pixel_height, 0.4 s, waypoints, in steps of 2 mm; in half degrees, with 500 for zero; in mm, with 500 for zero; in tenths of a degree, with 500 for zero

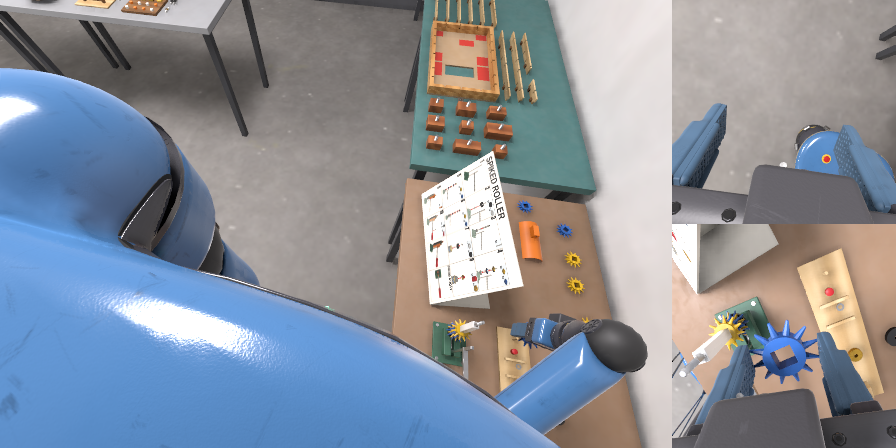R 442 708 76, 7 98 16, 92 0 -38, 56. L -365 690 334, 8 91 41, 98 0 -19, 94. Base. Camera 1748, 0 89 45, 100 0 0

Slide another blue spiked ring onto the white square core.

R487320524500511500494 L195229529 B500500500
